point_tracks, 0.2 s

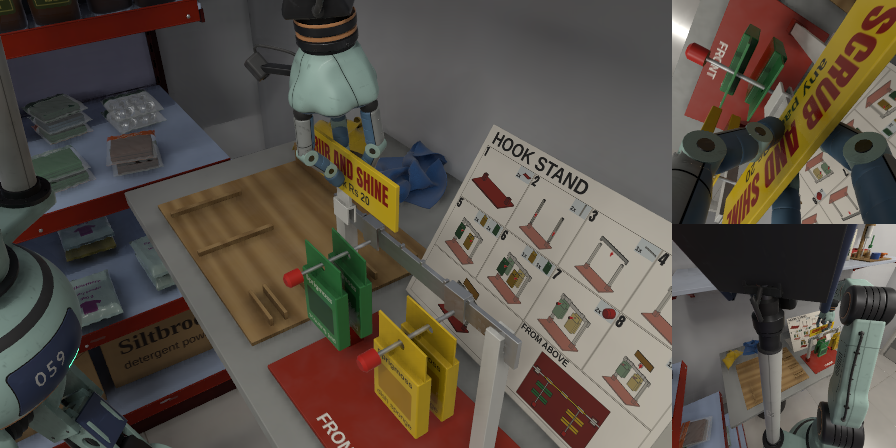R 8 -59 671, 11 77 63, 84 -41 36, 6, tips 0 -8 147, 10 8 149, -9 8 148. Base. Camera 672, -4 -82 -58
0: (330.3, 69.9, 0.595)
1: (332.6, 174.5, 0.666)
2: (352.1, 165.5, 0.676)
3: (0.000, -0.008, 0.147)
4: (0.010, 0.008, 0.149)
5: (-0.009, 0.008, 0.148)
base: (0.000, 0.000, 0.000)

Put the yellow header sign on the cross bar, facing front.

0: (361.1, 81.7, 0.567)
1: (363.2, 188.7, 0.639)
2: (378.4, 181.4, 0.646)
3: (0.000, 0.002, 0.142)
4: (0.007, 0.002, 0.147)
5: (-0.006, 0.001, 0.145)
